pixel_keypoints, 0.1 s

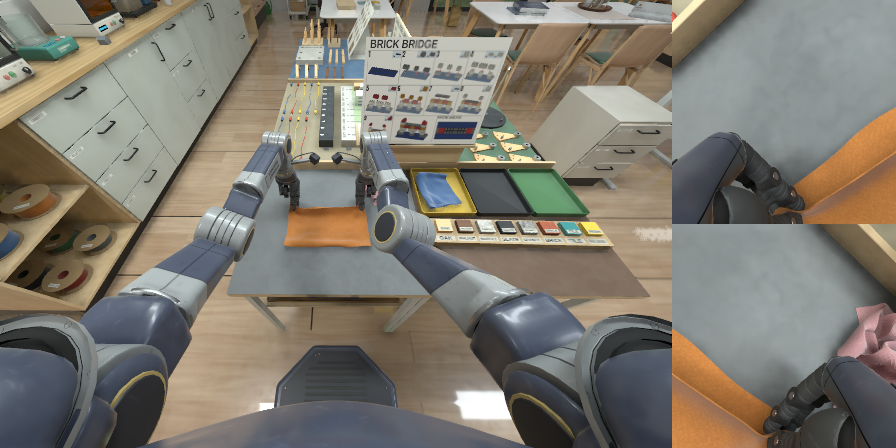R 89 -64 794, 0 94 35, 0 -35 94, 0, tips 14 41 126, 24 51 126, 7 54 127, -10 43 57, -22 42 51. L -148 -63 797, 0 94 34, 0 34 -94, 0, tips 15 -39 125, 24 -50 125, 5 -49 125, -10 -42 57, -22 -41 52. Base. Head 0 54. Camera 643, 0 -58 -82

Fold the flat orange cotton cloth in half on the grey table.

R525417501525472485524466516t501484499i500518500m499516499r500498508l501498507 L455418499456472485459467514t500514500i501481500m501485501r500501505l500502504 B500500500
